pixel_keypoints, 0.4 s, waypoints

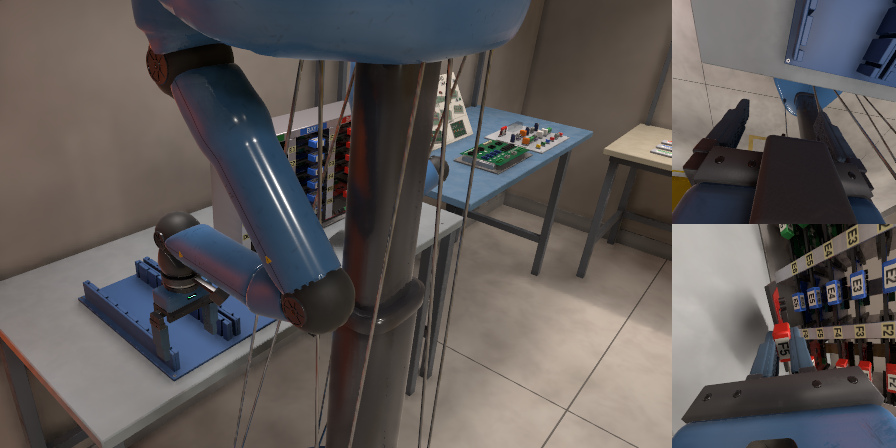R 88 -69 1580, -81 35 47, -40 -92 -1, 20. L -277 214 1017, -5 89 45, 65 -32 70, 94. Base. Camera 792, 5 -89 -45

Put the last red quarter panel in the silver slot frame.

R587457515551463523549453520 L347589500 B500500500
